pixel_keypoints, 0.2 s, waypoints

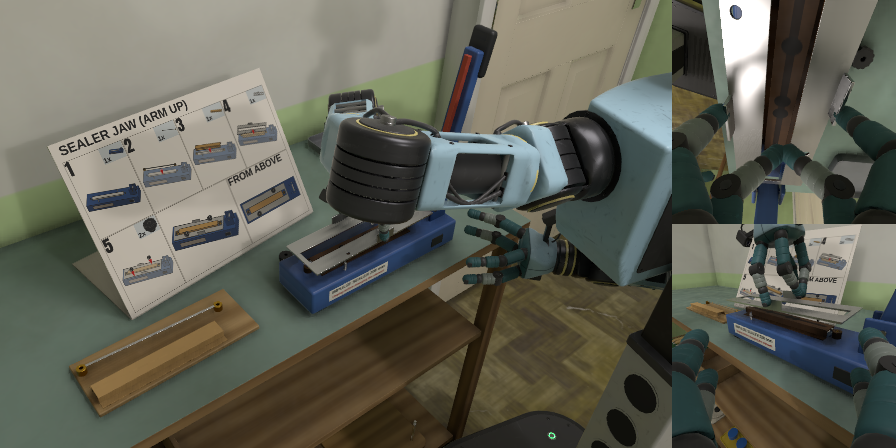R 233 37 1048, -98 -13 13, 18 -60 77, 112, tips 19 -66 131, 19 66 131, -19 66 131, -19 -66 131. L 57 -17 1065, 14 65 75, -72 -45 53, 80, tips 18 46 131, 19 -50 132, -19 -5 131, -19 4 131. Base. Camera 757, 4 -79 -62

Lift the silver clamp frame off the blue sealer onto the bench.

R707545500634569500635496500t500500500i500500500m500500500r500500500 L523406502513465498549497506t500470496i500545493m500535473r500464472 B500500500
